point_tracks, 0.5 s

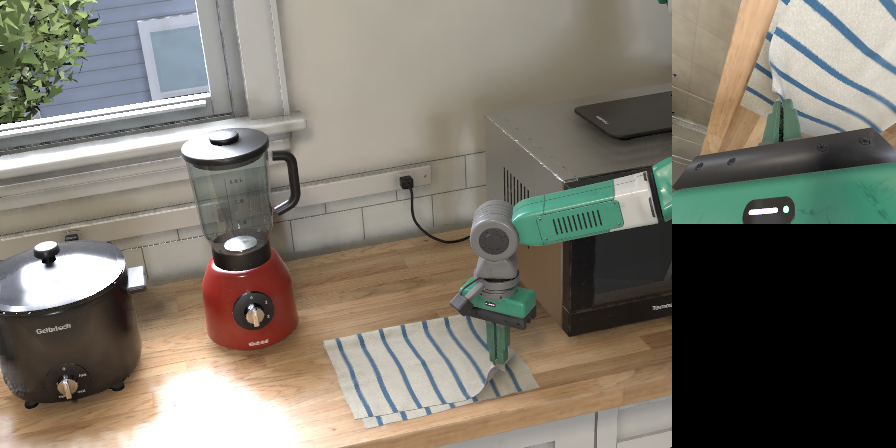R 262 209 1508, 10 90 43, -82 -18 55, 2. Base. Camera 906, -9 -90 -43
0: (496.1, 288.5, 1.456)
1: (504.1, 354.9, 1.502)
2: (491.4, 351.3, 1.514)
base: (0.000, 0.000, 0.000)

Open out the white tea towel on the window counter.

0: (479.4, 281.3, 1.467)
1: (488.5, 347.6, 1.512)
2: (474.8, 343.8, 1.526)
